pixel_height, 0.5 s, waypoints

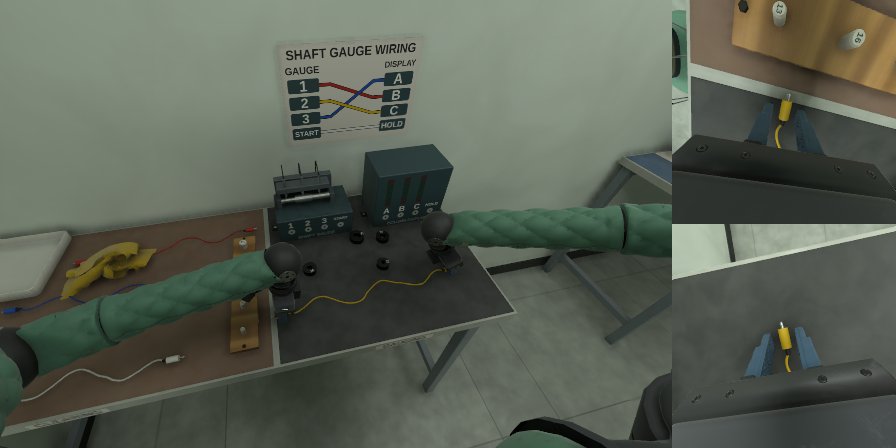R 343 722 550, 41 91 12, 28 0 -96, 31. L -147 721 396, -14 99 -3, -26 0 97, 31. Base. Camera 742, 0 70 71, 100 0 0

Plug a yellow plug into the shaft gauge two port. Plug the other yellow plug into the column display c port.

R447266016500499500500 L281312016500499500500 B500500500
